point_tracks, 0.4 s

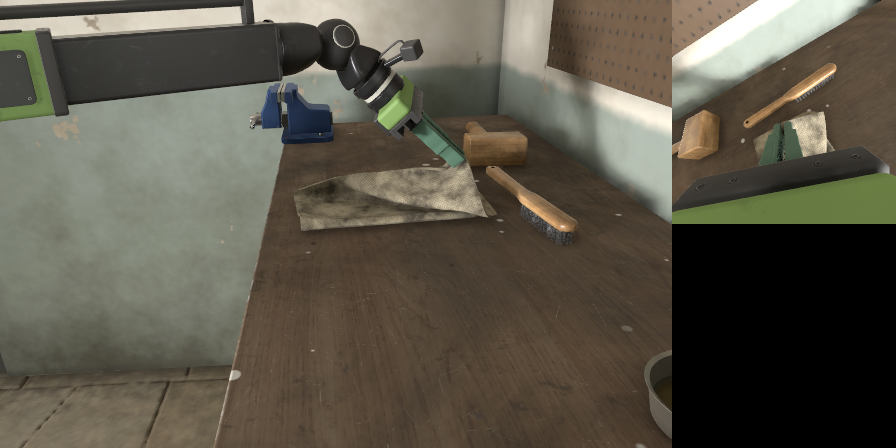R 190 -110 886, 75 61 26, -16 55 -82, 5. Camera 1227, -4 -92 -39
0: (399.8, 104.8, 0.854)
1: (453.3, 151.0, 0.896)
2: (453.5, 158.0, 0.876)

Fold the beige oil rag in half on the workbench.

0: (427.8, 106.0, 0.932)
1: (461.3, 159.7, 0.984)
2: (465.6, 163.6, 0.959)
